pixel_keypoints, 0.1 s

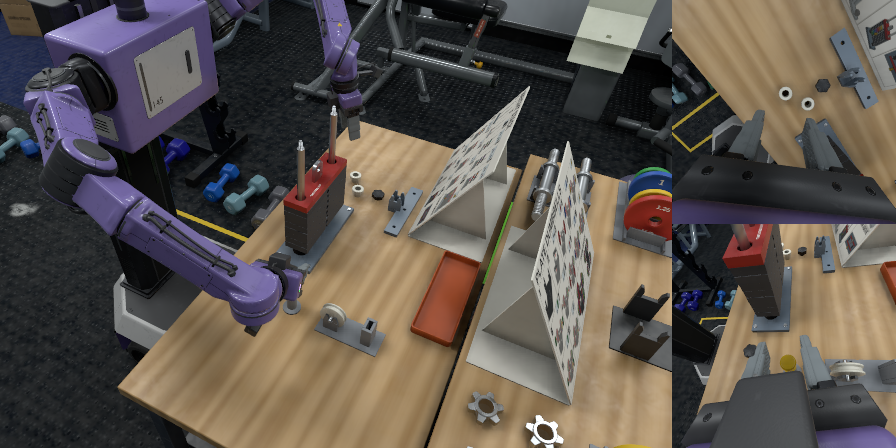R -89 89 999, 20 -13 97, 96 22 -17, 42. L 37 -247 1292, 12 68 73, 33 66 -67, 50. Base. Camera 1631, 5 -72 -69

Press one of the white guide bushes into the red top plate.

R435586500440559500469570500 L509296500 B500500500
